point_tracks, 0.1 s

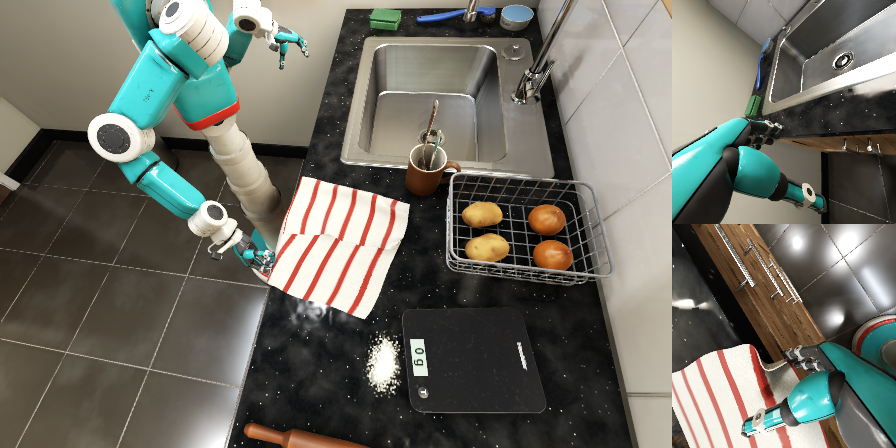R -142 88 681, 96 28 -4, -16 64 75, 63, tips 10 -8 81, 14 68 82, 3 70 83, -8 70 81, -19 69 67. L -109 -427 804, 9 47 88, -81 54 -21, 63, tips 10 8 81, 14 -69 82, 3 -70 83, -8 -70 80, -19 -69 68. Camera 625, -9 -47 -88
0: (219.3, 247.3, 0.686)
1: (270.7, 252.1, 0.650)
2: (270.6, 272.8, 0.712)
3: (0.010, -0.008, 0.081)
4: (0.014, 0.068, 0.082)
5: (0.003, 0.070, 0.083)
6: (-0.008, 0.070, 0.081)
7: (-0.019, 0.069, 0.067)
10: (282.0, 9.4, 0.699)
11: (279.4, 66.0, 0.796)
12: (306.4, 52.1, 0.813)
13: (0.010, 0.008, 0.081)
14: (0.014, -0.069, 0.082)
15: (0.003, -0.070, 0.083)
16: (-0.008, -0.070, 0.080)
17: (-0.019, -0.069, 0.068)

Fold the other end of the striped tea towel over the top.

0: (215.0, 246.6, 0.679)
1: (266.7, 251.4, 0.643)
2: (266.9, 272.4, 0.706)
4: (0.014, 0.070, 0.083)
7: (-0.018, 0.069, 0.068)
10: (282.0, 9.4, 0.699)
11: (279.5, 66.1, 0.796)
12: (306.5, 52.1, 0.813)
